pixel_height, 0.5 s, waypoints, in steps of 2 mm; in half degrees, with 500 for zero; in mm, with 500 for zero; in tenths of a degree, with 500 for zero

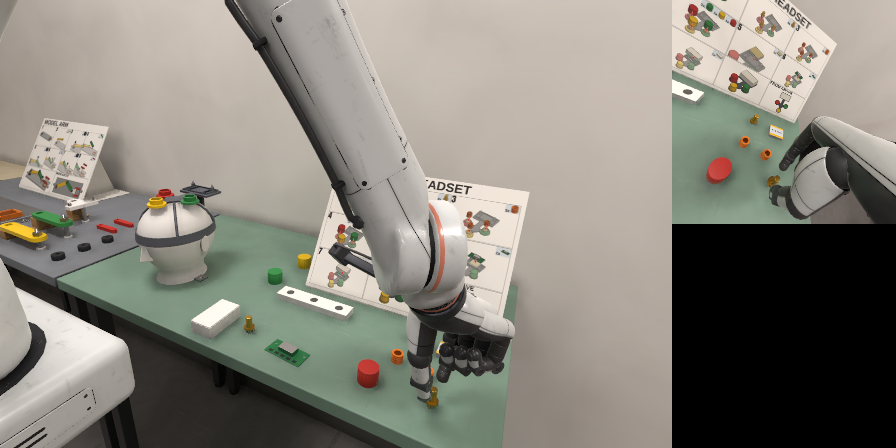R 161 399 425, -1 100 0, 73 1 68, 14, tips 21 41 177, 22 91 178, 9 62 106, -14 57 94, -30 56 85. Base. Camera 1210, 1 36 93, 100 -4 0

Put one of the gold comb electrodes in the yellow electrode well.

R433386399500500500489t500509500i500494500m500500500r500500500l500500500
